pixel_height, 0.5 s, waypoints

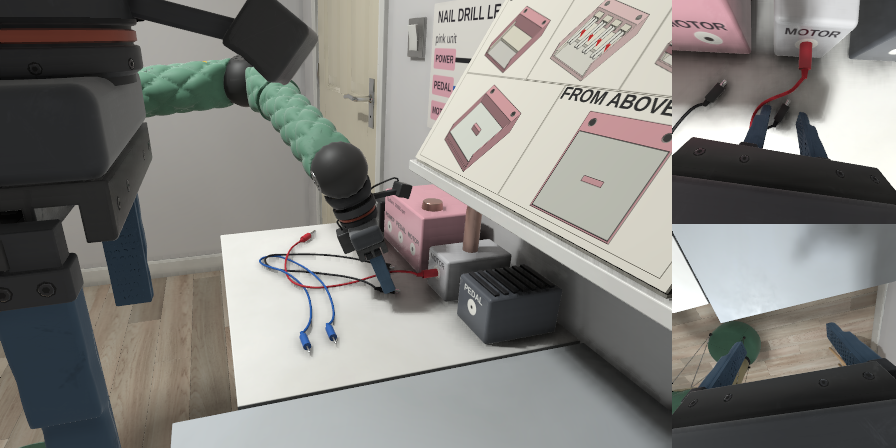R -106 132 184, 0 100 0, 25 0 -97, 110. L 81 381 710, 37 93 3, 7 0 -100, 36. Base. Camera 411, 0 37 93, 100 1 0

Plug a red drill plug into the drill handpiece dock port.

R112341279500500500500 L384278028500513500493 B500500500
